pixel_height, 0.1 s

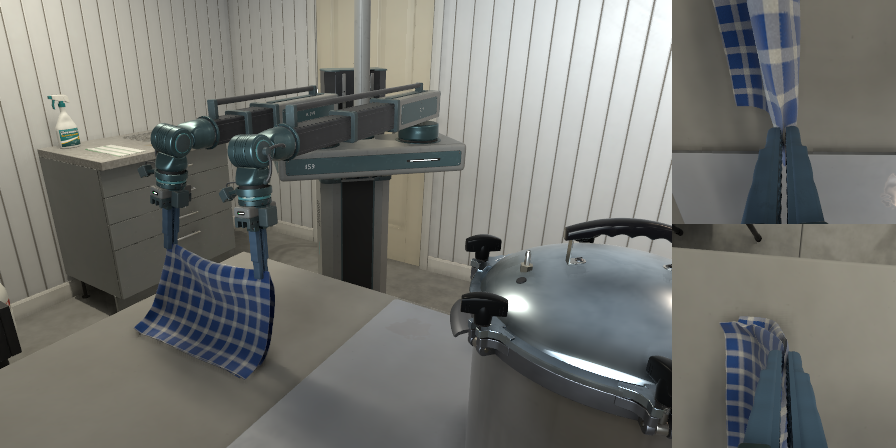R -384 420 1008, -14 99 0, 55 8 83, 4. L -153 421 853, 4 99 -13, 53 9 84, 3. Camera 597, 0 35 94, 100 1 0

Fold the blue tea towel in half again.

R172242176508500495502 L261271176508500495497
